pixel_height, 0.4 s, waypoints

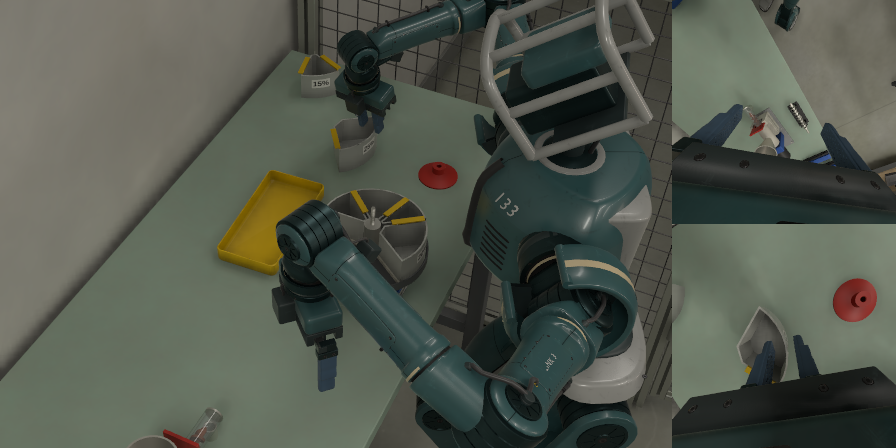R 81 1295 1589, 16 97 20, 81 -1 -59, 27. L -24 1043 825, 0 100 0, 34 0 -94, 110. Base. Camera 1390, 1 71 71, 100 -1 0

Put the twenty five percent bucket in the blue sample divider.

R368142043500500502500 L310345347
